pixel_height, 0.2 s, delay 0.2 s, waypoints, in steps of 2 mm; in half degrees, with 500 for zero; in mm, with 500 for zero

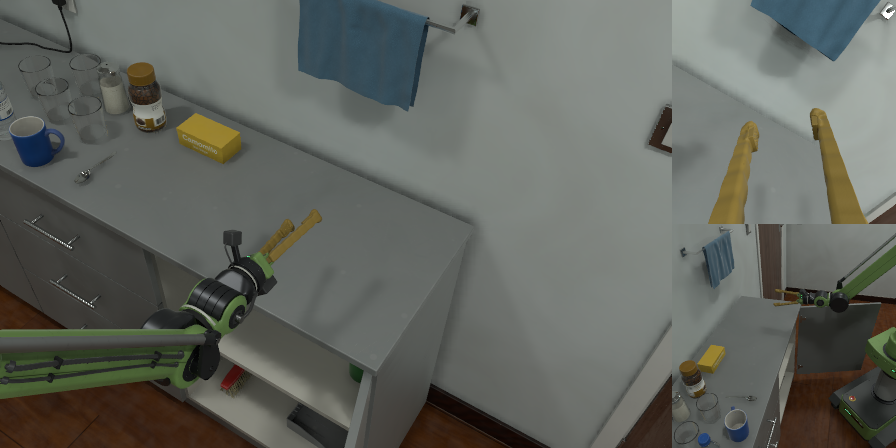R -39 932 897, 51 9 85, 66 -68 -33, 66. Camera 1893, 2 72 69, 100 -3 0

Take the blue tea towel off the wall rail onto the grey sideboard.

R304210485503499487500
